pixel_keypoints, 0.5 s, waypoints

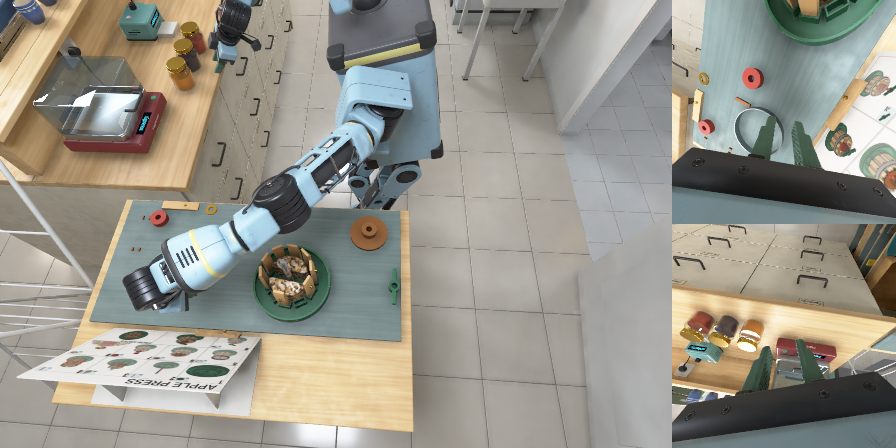R -376 -508 1185, -50 28 82, 21 96 -21, 34. L -362 158 935, 3 16 99, 11 98 -16, 24. Base. Camera 1051, -4 -45 -89

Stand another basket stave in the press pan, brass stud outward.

R391221499380249499383271499 L341569590364612549374590558 B500500500
